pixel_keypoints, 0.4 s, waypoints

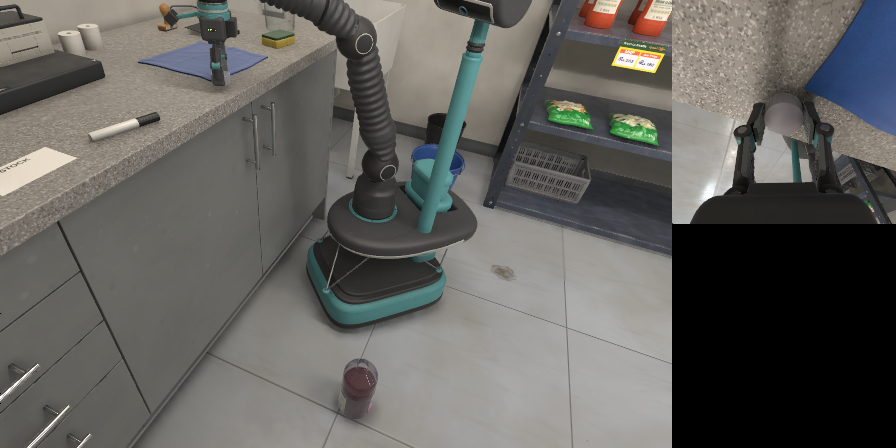R -276 -355 942, -7 77 63, -6 -64 77, 42. Camera 1284, 7 -77 -63

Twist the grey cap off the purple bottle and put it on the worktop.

R378200499382288503387276495
